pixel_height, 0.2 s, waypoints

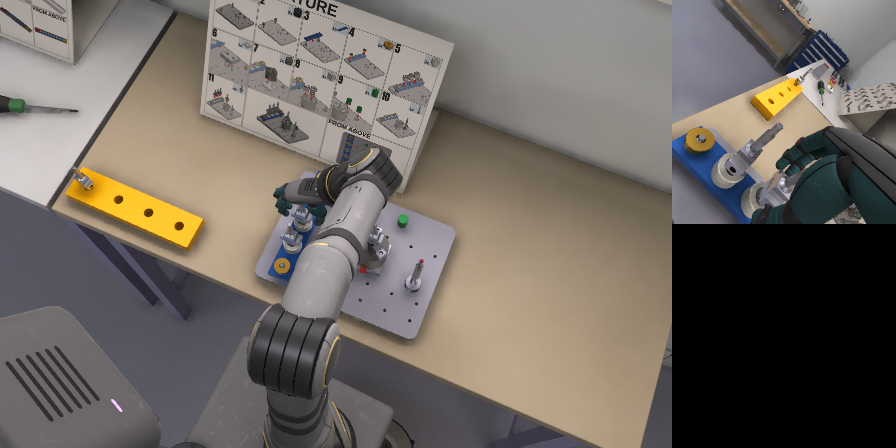R -50 1034 434, -3 100 -4, -93 -1 37, 42, tips 13 12 105, 18 67 106, 4 67 105. Base. Camera 1126, 1 93 38, 100 -1 0

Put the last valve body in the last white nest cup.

R301210109500500499499t500499500i500500499 B500499500
